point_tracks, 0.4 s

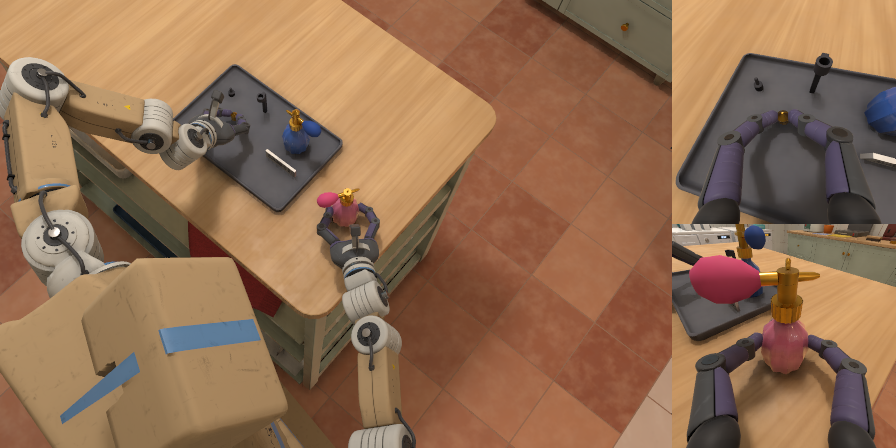R 19 -27 1393, -15 -72 68, 99 -10 11, 47, tips 0 -31 145, 0 32 146. L -218 -229 1468, 26 -38 89, 92 36 -12, 10, tips 0 12 146, 0 -14 146. Base. Camera 1298, 5 -41 -91
0: (354.3, 254.4, 1.311)
1: (328.1, 211.4, 1.389)
2: (360.7, 208.2, 1.396)
3: (0.000, -0.031, 0.145)
4: (0.000, 0.032, 0.146)
10: (208.5, 129.9, 1.361)
11: (238.7, 117.6, 1.466)
12: (226.1, 112.8, 1.469)
13: (0.000, 0.012, 0.146)
14: (0.000, -0.014, 0.146)
base: (0.000, 0.000, 0.000)

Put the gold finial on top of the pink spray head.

0: (354.3, 254.5, 1.311)
1: (331.7, 211.2, 1.390)
2: (357.2, 208.7, 1.396)
3: (0.000, -0.014, 0.141)
4: (0.000, 0.008, 0.139)
10: (224.1, 137.7, 1.302)
11: (257.9, 126.9, 1.405)
12: (249.7, 122.4, 1.408)
13: (0.000, 0.005, 0.143)
14: (0.000, -0.002, 0.142)
